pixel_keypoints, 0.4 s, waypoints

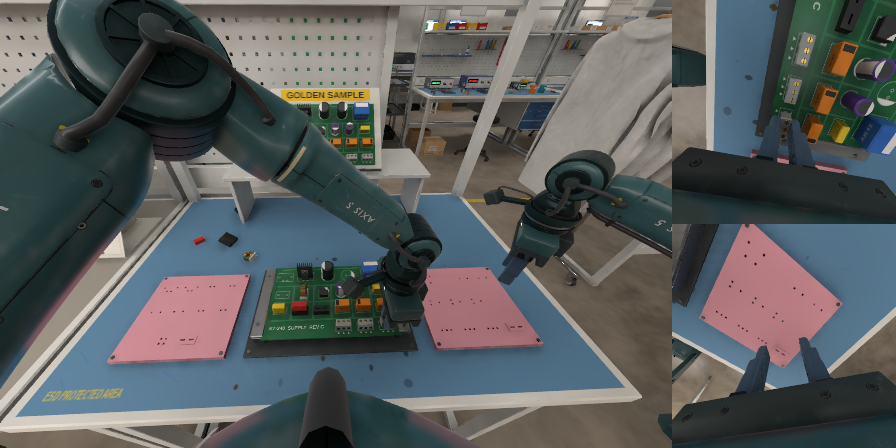R 349 93 453, 0 78 63, 62 -49 61, 41. L 104 185 443, -1 77 63, -5 -63 77, 13. Base. Camera 479, 0 -78 -63

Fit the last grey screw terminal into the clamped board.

R704498500 L561587514549633501552649523 B500500500
